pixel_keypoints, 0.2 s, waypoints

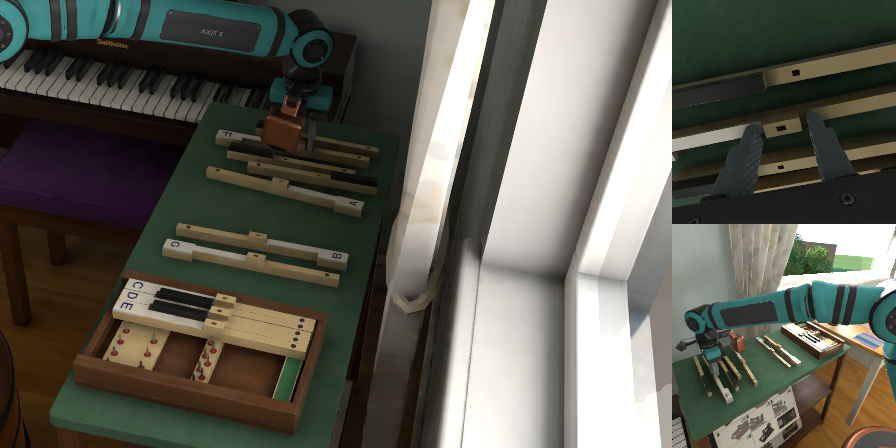R -74 -160 1882, -9 76 65, 98 18 -8, 41. Camera 1137, 9 -76 -65

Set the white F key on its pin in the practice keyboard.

R465296500452372499469377500
